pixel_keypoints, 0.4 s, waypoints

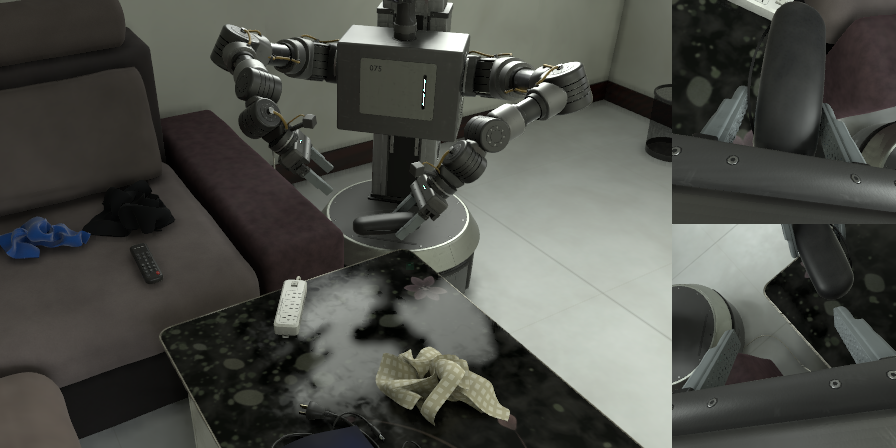R -21 -107 1635, 71 60 38, 0 54 -84, 97. L 144 2 1623, -67 66 33, -11 -53 84, 68. Camera 1026, 0 -85 -53

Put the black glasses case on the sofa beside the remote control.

R460386502497417502498454502 L574411517537451515539472527
